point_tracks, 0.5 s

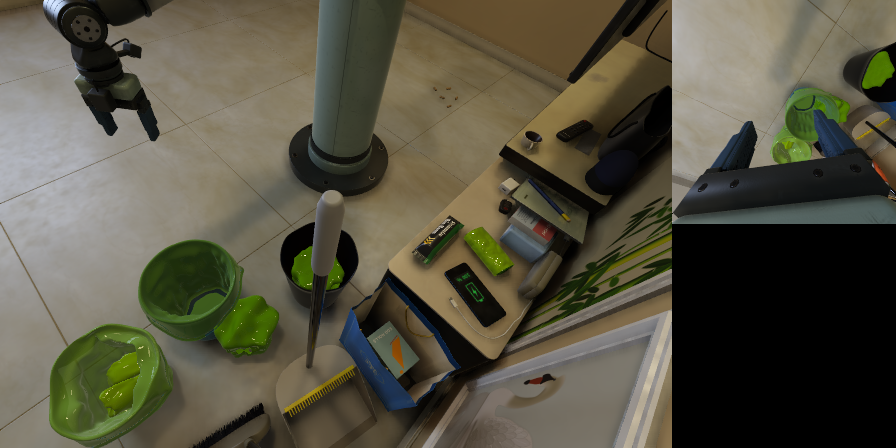R -441 -203 687, -11 57 81, 99 12 6, 80. Camera 1097, 11 -56 -82
0: (104.8, 76.8, 0.589)
1: (107.5, 126.2, 0.684)
2: (154.8, 132.3, 0.690)

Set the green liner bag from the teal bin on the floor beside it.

0: (164.3, 134.5, 0.654)
1: (163.9, 170.9, 0.751)
2: (191.3, 182.2, 0.743)
